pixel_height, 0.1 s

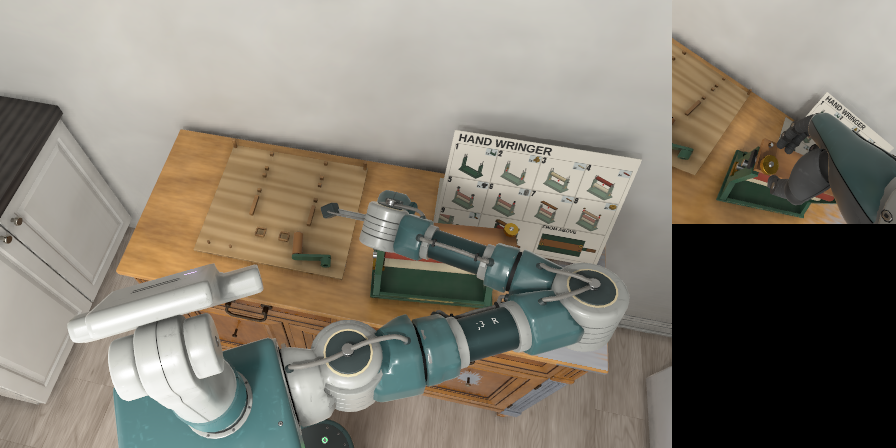R 83 971 527, 1 100 0, 29 0 96, 38, tips 15 20 124, 23 73 125, 7 73 125, -10 40 66, -22 39 59. Base. Camera 1256, -2 88 48, 100 2 0

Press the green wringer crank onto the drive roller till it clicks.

R384226286500500500501t500499500m500500500r500500499l500500500
